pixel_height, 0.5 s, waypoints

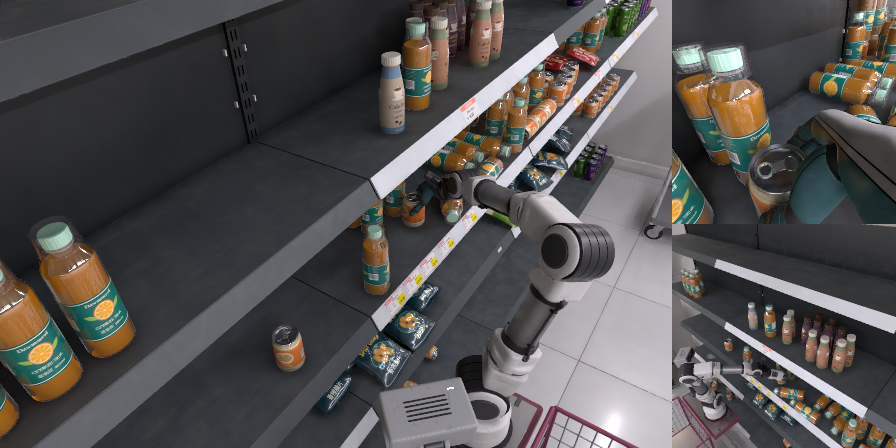R 161 849 1189, -59 79 14, 23 0 97, 58, tips 16 10 125, 21 83 126, 4 83 125, -12 77 122. Camera 916, -5 60 80, 100 9 0

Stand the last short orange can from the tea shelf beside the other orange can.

R430221108500493501485t502536492i499478497m501486497r501496499
